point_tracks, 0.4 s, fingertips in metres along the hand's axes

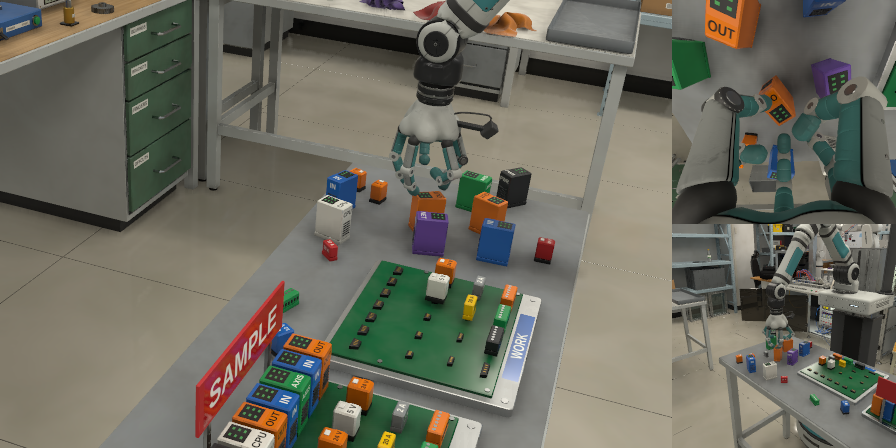R 149 -70 1498, -8 89 45, -96 5 -26, 40, tips 0 -37 146, 26 -9 109, 14 20 147, -14 19 146, -25 -8 108. Base. Camera 685, 8 -89 -46
0: (430.9, 115.9, 1.443)
1: (438.4, 181.4, 1.506)
2: (405.4, 182.7, 1.490)
3 thumb: (0.000, -0.037, 0.146)
4 index: (0.026, -0.009, 0.109)
5 middle: (0.014, 0.020, 0.147)
6 ring: (-0.014, 0.019, 0.146)
7 little: (-0.025, -0.008, 0.108)
base: (0.000, 0.000, 0.000)

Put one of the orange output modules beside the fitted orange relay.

0: (430.8, 115.9, 1.443)
1: (442.0, 181.3, 1.507)
2: (401.3, 182.9, 1.488)
3 thumb: (0.000, -0.051, 0.148)
5 middle: (0.016, 0.023, 0.147)
6 ring: (-0.017, 0.022, 0.146)
7 little: (-0.026, -0.008, 0.109)
